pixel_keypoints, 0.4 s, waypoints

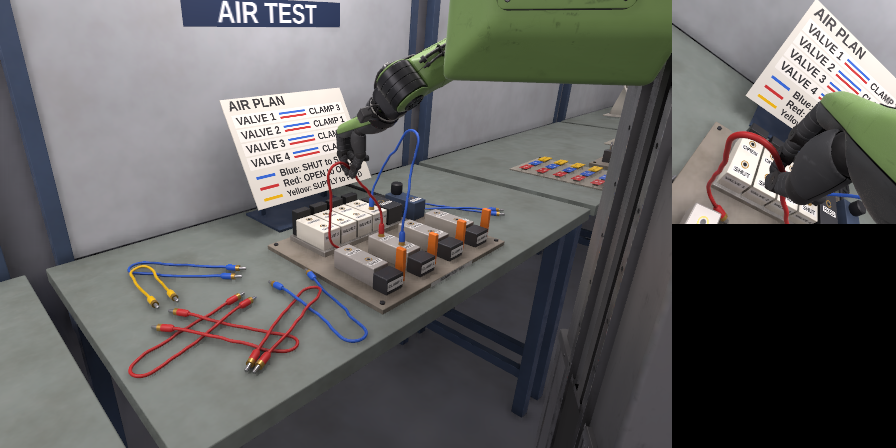R 33 -113 954, -2 85 53, -62 -43 66, 0, tips 20 39 124, 21 52 125, 6 33 92, -9 32 92. Base. Camera 1361, 0 -92 -39

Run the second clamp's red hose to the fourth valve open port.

R516315500514401505509395506t500501500i500499500m500500500r500500500 B500500500
